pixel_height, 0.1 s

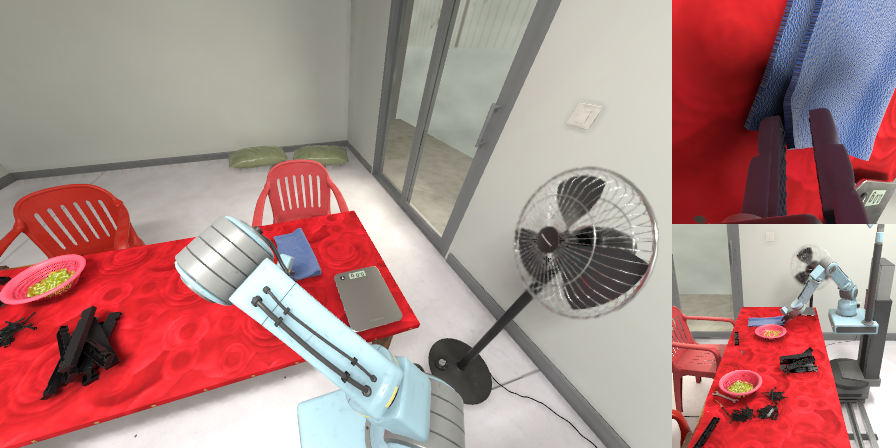R -164 655 493, 26 77 58, 29 -64 71, 14. Base. Camera 678, 0 63 77, 100 0 0

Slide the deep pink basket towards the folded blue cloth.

R286279029498501501500
